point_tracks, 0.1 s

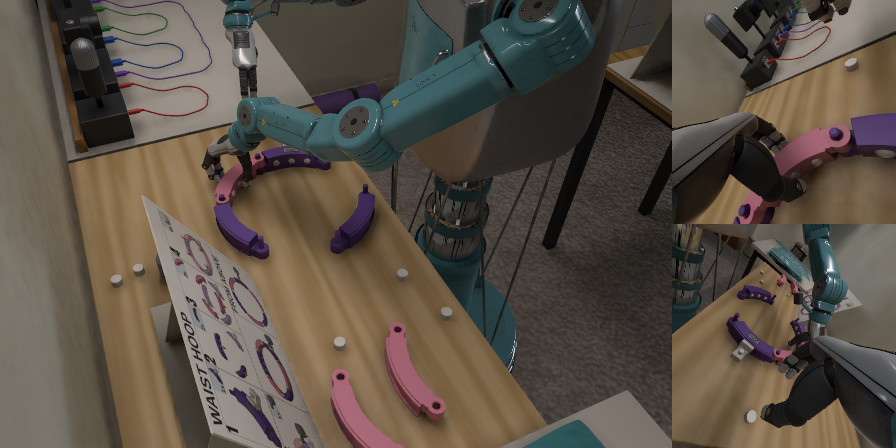R -195 -306 1405, 0 71 71, 10 70 -70, 53, tips 15 13 125, 21 80 125, 4 81 126. L -225 -98 1335, 4 73 68, 92 24 -32, 48, tips 15 -15 124, 21 -78 125, 4 -78 125. Base. Camera 897, 0 -71 -70
0: (244.5, 41.8, 1.321)
1: (249.8, 81.2, 1.431)
2: (249.8, 98.6, 1.380)
3: (0.015, 0.013, 0.125)
4: (0.021, 0.080, 0.125)
5: (0.004, 0.081, 0.126)
10: (222.6, 131.9, 1.253)
11: (245.4, 181.3, 1.324)
12: (218.6, 174.5, 1.346)
13: (0.015, -0.015, 0.124)
14: (0.021, -0.078, 0.125)
15: (0.004, -0.078, 0.125)
base: (0.000, 0.000, 0.000)

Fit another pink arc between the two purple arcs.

0: (244.6, 41.7, 1.320)
1: (249.8, 81.1, 1.431)
2: (249.9, 98.5, 1.380)
10: (221.9, 127.5, 1.246)
11: (244.9, 177.4, 1.316)
12: (218.0, 170.6, 1.338)
13: (0.016, -0.015, 0.124)
14: (0.022, -0.077, 0.125)
15: (0.004, -0.077, 0.125)
